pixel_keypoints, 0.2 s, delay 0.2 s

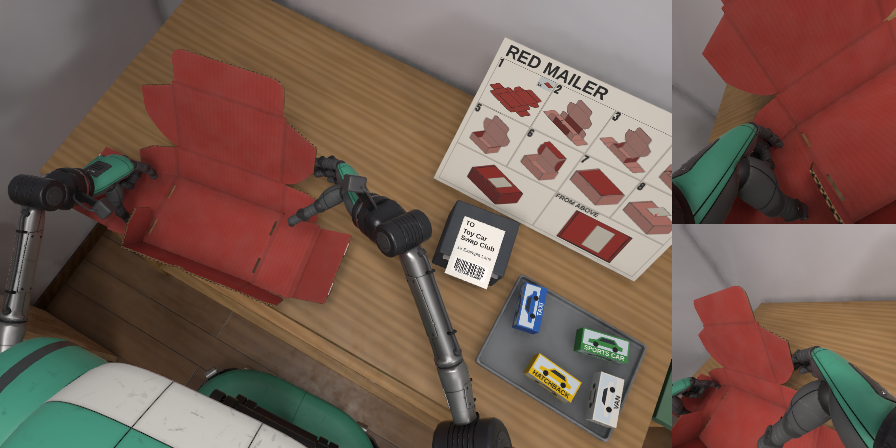R -56 -55 887, -84 14 53, 19 -83 52, 96, tips 15 -12 123, 21 107 123, 4 106 125, -12 107 121, -28 103 103. L -380 -56 1019, 14 40 90, -39 86 -32, 57, tips 15 3 125, 15 -96 125, 6 -44 74, -10 -40 66, -21 -39 60. Base. Camera 960, 2 -34 -94

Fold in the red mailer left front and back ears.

R509486454438547457455463457t500500500i501496501m500500500r500500500l500500500 L275416517298481518314441512t496480500i500508501r500500500l500500500 B500500500
